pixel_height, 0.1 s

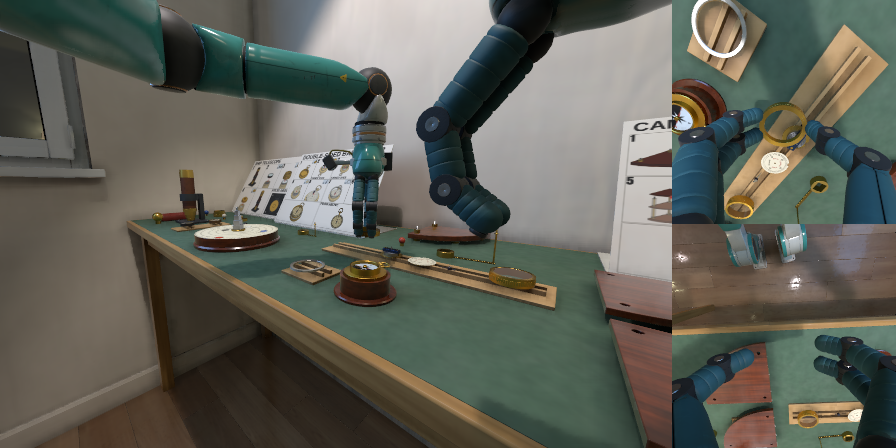R 108 20 106, -1 100 0, -74 0 67, 57, tips 0 -38 136, 12 37 137, -12 37 137. L 58 81 461, 0 100 0, 21 0 98, 42, tips 0 30 145, 12 -29 146, -12 -29 146. Base. Camera 153, 0 17 99, 100 0 0

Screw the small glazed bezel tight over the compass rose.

R584228133500500500499t500500500i500500501m500500501 L365225078499455500485t500489497i500508498m500507498
